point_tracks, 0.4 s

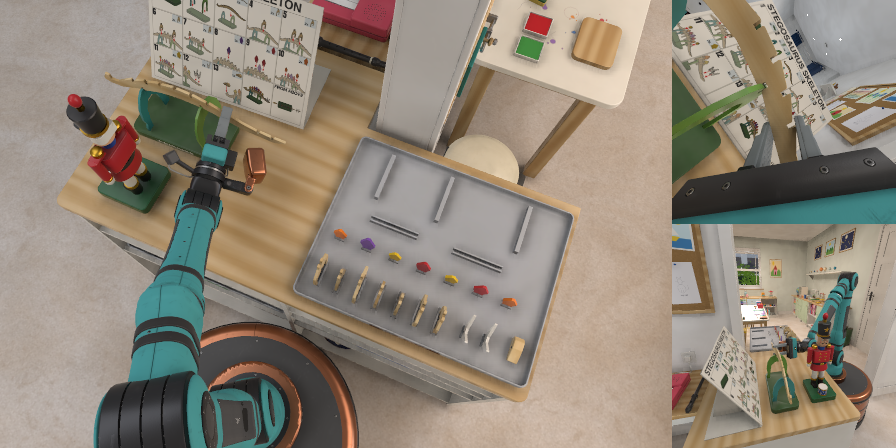R -240 -234 1144, 19 -94 28, 28 -22 -93, 30. Base. Camera 1146, 1 -34 -94
0: (210.7, 165.6, 1.110)
1: (223.8, 120.3, 1.167)
2: (225.9, 110.7, 1.121)
base: (0.000, 0.000, 0.000)

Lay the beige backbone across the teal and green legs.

0: (211.4, 166.7, 1.115)
1: (225.1, 118.8, 1.159)
2: (226.0, 115.0, 1.140)
